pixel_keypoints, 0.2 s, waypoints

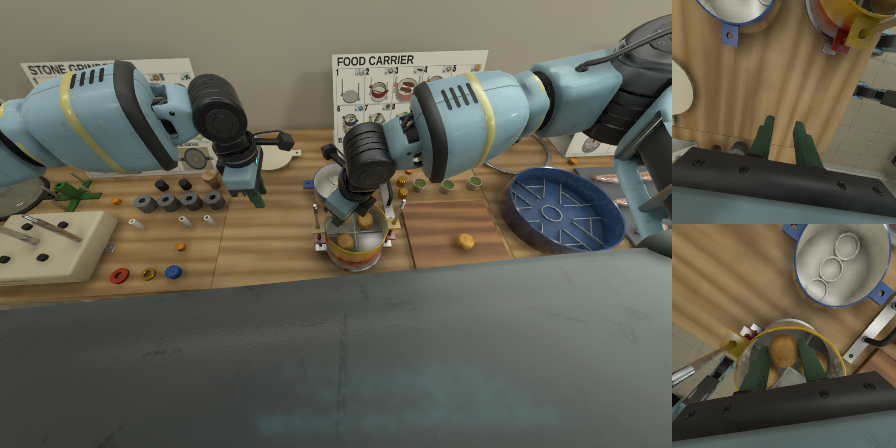R 17 -21 521, -15 38 91, 64 -67 38, 38. L -171 -62 505, 0 50 87, 5 87 -49, 27. Base. Head -6 60. Camera 554, 0 -50 -87

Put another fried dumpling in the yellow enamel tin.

R518448513499498513513477507 L404397500 B500500500 E501500
